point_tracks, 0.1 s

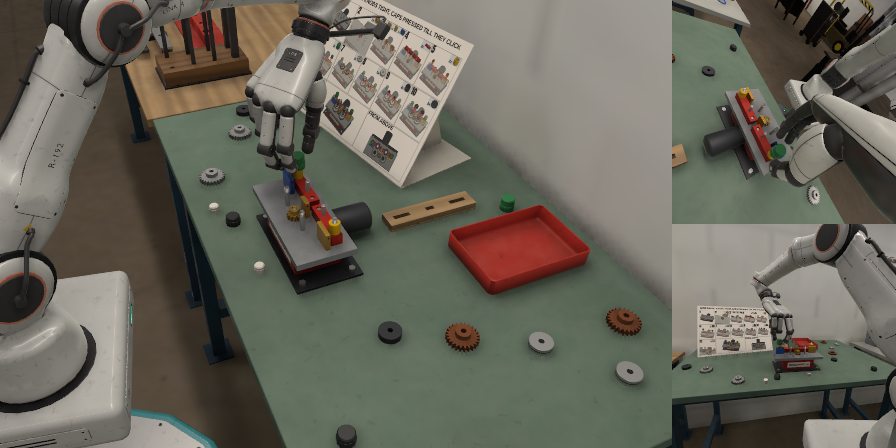R -68 -124 1119, -1 76 65, -53 55 -65, 44, tips 21 34 177, 33 99 178, 9 99 178, -14 57 94, -30 55 85. Base. Camera 755, 0 -77 -64
0: (293.7, 90.6, 1.041)
1: (306.2, 143.5, 1.140)
2: (285.3, 160.8, 1.098)
3: (0.021, 0.034, 0.177)
4: (0.033, 0.099, 0.178)
5: (0.009, 0.099, 0.178)
6: (-0.014, 0.057, 0.094)
7: (-0.030, 0.055, 0.085)
base: (0.000, 0.000, 0.000)

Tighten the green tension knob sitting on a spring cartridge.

0: (292.9, 90.3, 1.042)
1: (298.9, 142.8, 1.143)
2: (292.1, 162.6, 1.094)
3: (0.022, 0.034, 0.177)
4: (0.033, 0.100, 0.178)
